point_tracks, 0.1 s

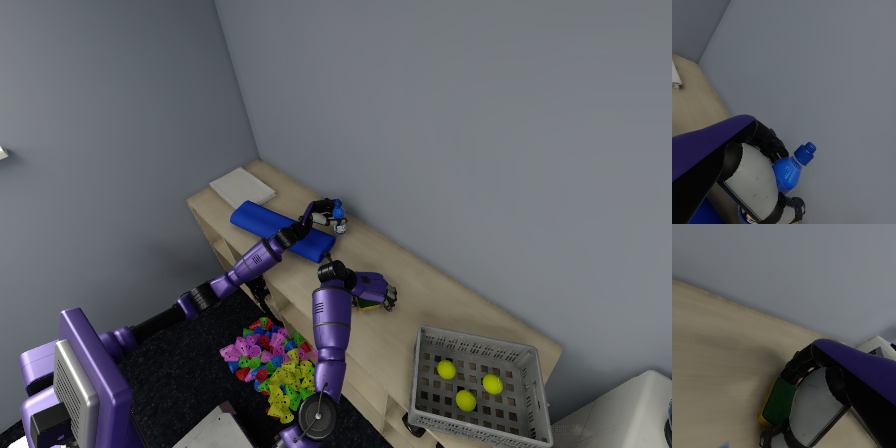R 151 341 1441, 8 68 72, 98 -19 7, 114, tips 27 12 218, 36 152 219, 7 152 219, -22 153 213, -47 152 192. L 21 -59 1679, 95 -2 30, 23 69 -68, 90, tips 26 -24 218, 37 -140 219, 7 -140 219, -22 -141 213, -48 -145 191. Camera 2116, -8 -69 -72
0: (368.6, 284.2, 1.354)
1: (354.1, 301.8, 1.436)
2: (383.0, 295.7, 1.446)
3: (0.027, 0.012, 0.218)
4: (0.036, 0.152, 0.219)
5: (0.007, 0.152, 0.219)
6: (-0.022, 0.153, 0.213)
7: (-0.047, 0.152, 0.192)
10: (316.8, 212.0, 1.643)
11: (341.5, 218.9, 1.642)
12: (336.5, 204.9, 1.717)
13: (0.026, -0.024, 0.218)
14: (0.037, -0.140, 0.219)
15: (0.007, -0.140, 0.219)
16: (-0.022, -0.141, 0.213)
17: (-0.048, -0.145, 0.191)

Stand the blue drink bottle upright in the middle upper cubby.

0: (368.7, 284.8, 1.358)
1: (354.0, 302.3, 1.439)
2: (382.9, 296.4, 1.450)
4: (0.037, 0.153, 0.219)
5: (0.007, 0.153, 0.219)
7: (-0.048, 0.156, 0.191)
10: (317.1, 212.1, 1.642)
11: (341.9, 218.8, 1.642)
12: (336.6, 204.9, 1.717)
13: (0.026, -0.023, 0.218)
14: (0.037, -0.139, 0.219)
15: (0.007, -0.139, 0.219)
